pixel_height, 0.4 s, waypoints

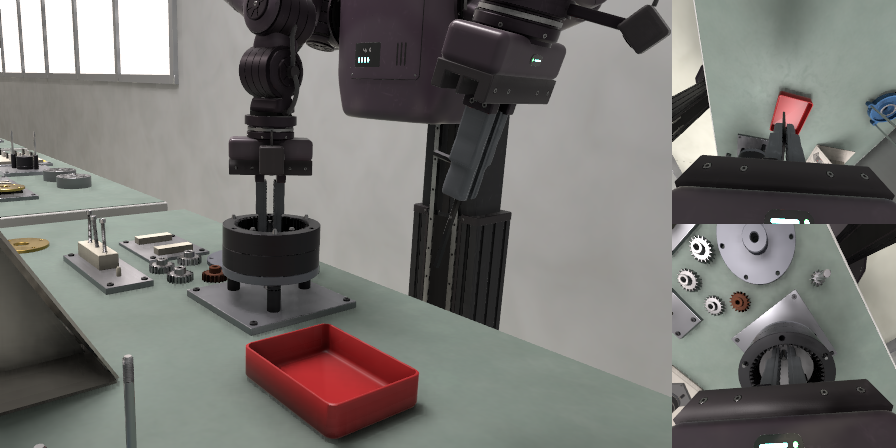R -86 188 812, 0 100 0, 99 0 15, 9. L 107 70 483, -19 97 17, -66 0 -75, 5. Base. Camera 293, 1 22 98, 100 -4 0

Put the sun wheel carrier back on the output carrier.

R269222107500500500513 L462182222500500500495 B500500500
